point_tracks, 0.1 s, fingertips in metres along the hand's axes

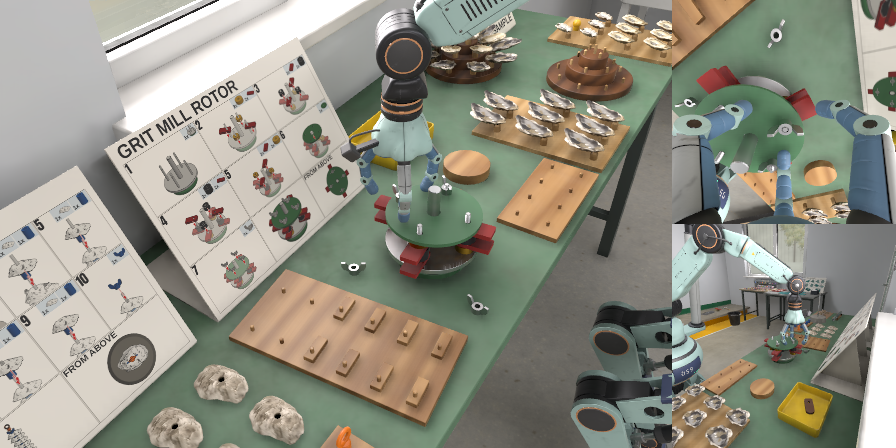R 103 -47 964, 6 76 64, -1 -64 76, 80, tips 0 -49 146, 42 24 146, -42 24 146. Base. Camera 1441, -6 -76 -65
0: (400.5, 128.4, 0.887)
1: (402.8, 213.4, 0.926)
2: (396.9, 175.1, 1.002)
3 thumb: (0.000, -0.049, 0.146)
4 index: (0.042, 0.024, 0.146)
5 middle: (-0.042, 0.024, 0.146)
base: (0.000, 0.000, 0.000)

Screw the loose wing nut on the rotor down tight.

0: (399.4, 126.1, 0.889)
1: (401.8, 211.2, 0.927)
2: (395.9, 172.6, 1.005)
4 index: (0.042, 0.025, 0.146)
